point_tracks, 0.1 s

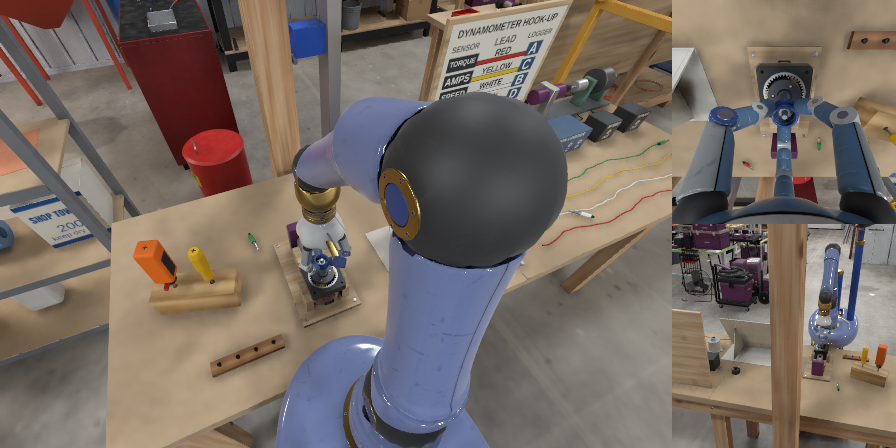R -29 76 677, 0 64 77, -99 -8 7, 26, tips 0 -20 146, 19 11 146, -19 11 146. Base. Camera 733, 0 -64 -77
0: (319.0, 222.4, 0.585)
1: (332.0, 259.6, 0.675)
2: (310.6, 257.6, 0.678)
3: (0.000, -0.020, 0.146)
4: (0.019, 0.011, 0.146)
5: (-0.019, 0.011, 0.146)
base: (0.000, 0.000, 0.000)

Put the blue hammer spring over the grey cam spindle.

0: (319.9, 228.8, 0.597)
1: (328.9, 264.0, 0.688)
2: (315.0, 262.7, 0.690)
3: (0.000, -0.009, 0.141)
4: (0.004, 0.004, 0.139)
5: (-0.005, 0.003, 0.139)
